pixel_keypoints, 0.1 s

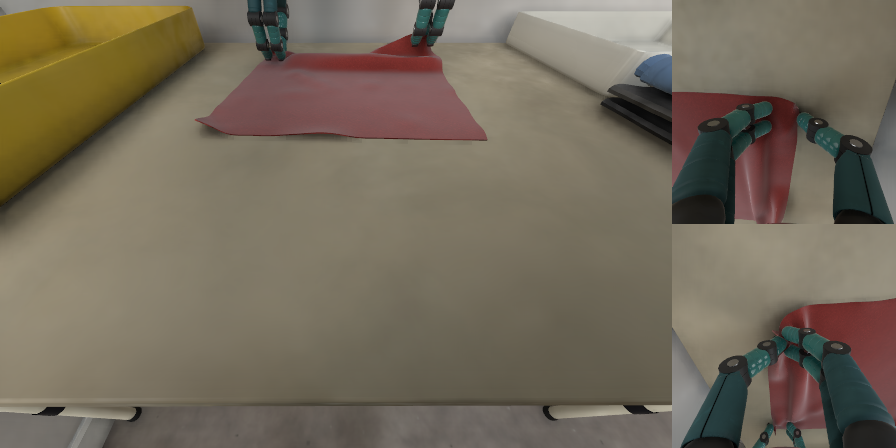R 133 -289 358, 0 66 75, -9 75 -66, 0, tips 0 -5 146, 12 6 147, -12 7 147. L -99 -302 406, -1 70 72, 12 -71 69, 27, tips 0 23 145, 12 -21 147, -12 -22 147. Base. Head 0 49. Camera 124, 0 -66 -75

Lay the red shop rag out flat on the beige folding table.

R616086500t500517491i500489495m500487494 L426109508443238489439242520t500486495i500509496m500509496 B500500500
